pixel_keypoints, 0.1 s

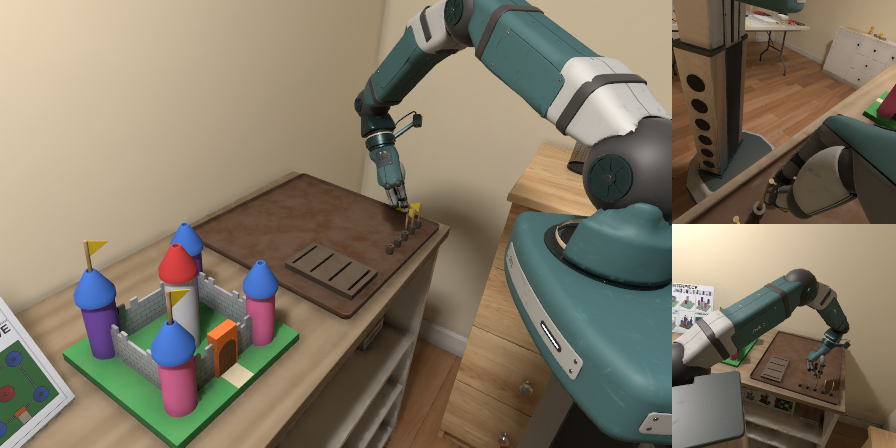R 151 -37 1009, 37 80 48, -17 57 -81, 0, tips 15 38 125, 17 51 125, 7 44 70. Base. Camera 557, 9 -86 -51

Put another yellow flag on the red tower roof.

R551389488569458488569465488t500505499i500499499m500500500 B500500500
